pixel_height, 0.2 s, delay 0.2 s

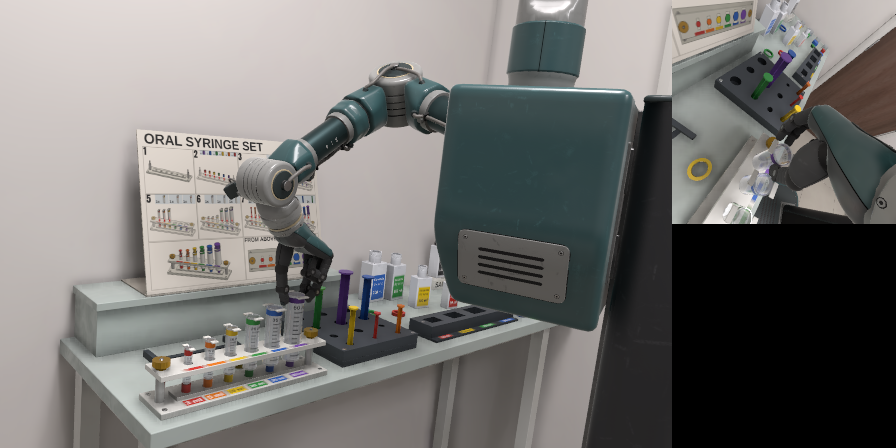R -43 268 936, -2 100 0, 67 2 74, 34, tips 14 22 125, 24 72 126, 7 71 125, -10 42 57, -22 41 51. Base. Camera 411, 1 15 99, 100 -10 0

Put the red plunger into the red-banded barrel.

R295291148500500500502t500500500i500501500m500500500r500497508l501498507 B500500500
